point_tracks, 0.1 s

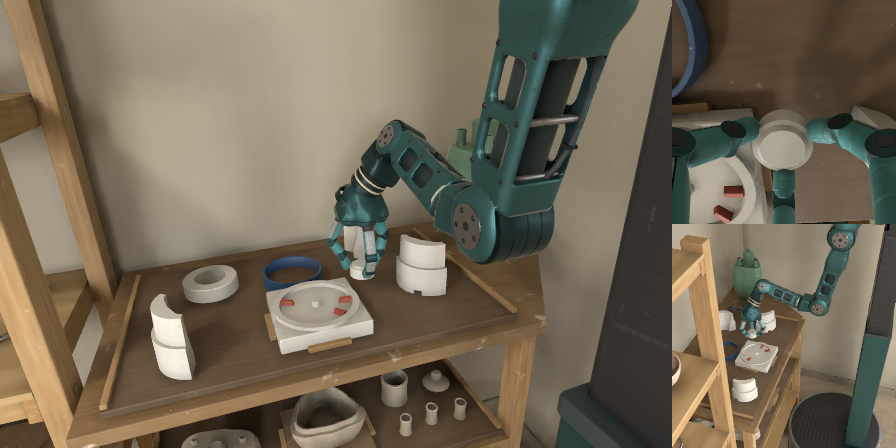R 51 77 819, 5 92 38, 95 7 -29, 40, tips 0 -30 151, 24 14 151, -23 13 150. Base. Camera 449, -5 -93 -38
0: (360.1, 204.4, 0.773)
1: (346.7, 262.2, 0.828)
2: (377.3, 265.3, 0.810)
3: (0.000, -0.030, 0.151)
4: (0.024, 0.014, 0.151)
5: (-0.023, 0.013, 0.150)
base: (0.000, 0.000, 0.000)

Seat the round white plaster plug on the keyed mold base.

0: (355.3, 200.6, 0.762)
1: (346.0, 259.8, 0.815)
2: (369.2, 262.4, 0.800)
3: (0.000, -0.010, 0.143)
4: (0.000, 0.000, 0.137)
5: (0.000, 0.000, 0.137)
